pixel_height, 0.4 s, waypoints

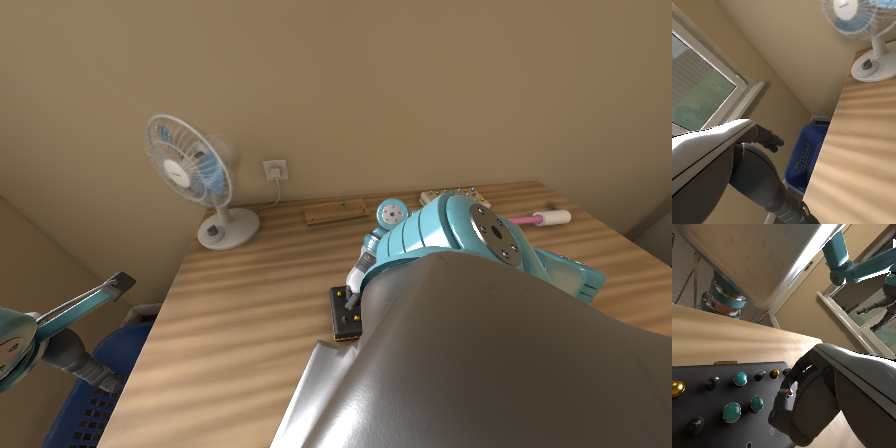R 56 497 278, -4 100 -4, -69 -6 -72, 1, tips 18 34 106, 18 57 108, 6 44 63. L -335 337 100, 0 100 0, 93 0 -38, 96, tips 15 12 123, 21 -106 124, 4 -106 125. Base. Head -68 42. Camera 562, 0 67 75, 100 0 0

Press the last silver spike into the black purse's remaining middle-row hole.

R359302058500500500499t500504498i501495497m500500500 L081363225500500500500 B500500500 E501500
